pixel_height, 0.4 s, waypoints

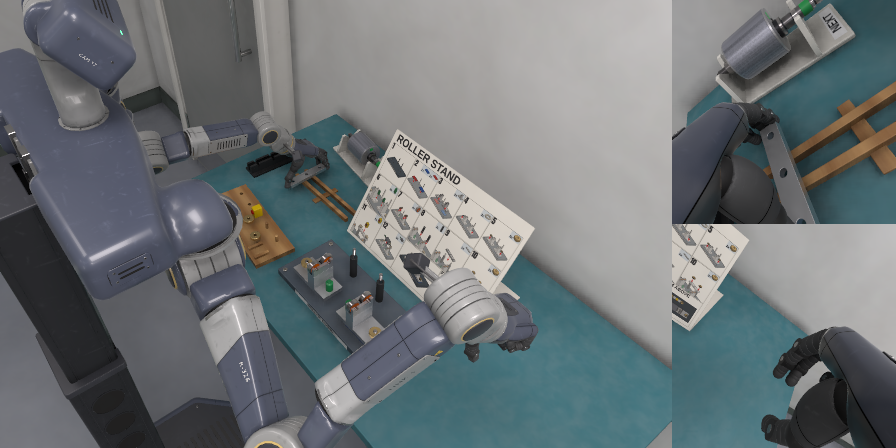R 225 762 494, 0 100 0, 79 0 61, 37, tips 15 21 124, 24 73 125, 6 73 125, -10 41 66, -22 39 60. L -82 1110 1281, 0 100 0, -79 0 -62, 96, tips 16 21 118, 21 -114 120, 4 -113 122, -12 -107 122, -28 -105 102. Base. Camera 1130, 0 71 70, 100 0 0

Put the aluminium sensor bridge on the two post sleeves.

R486343368500500500501t500500500i500500500m501499500r500500500l500500500 L306167048500500500500t498491503i500514504m500507501r500500500l500500500 B500500500
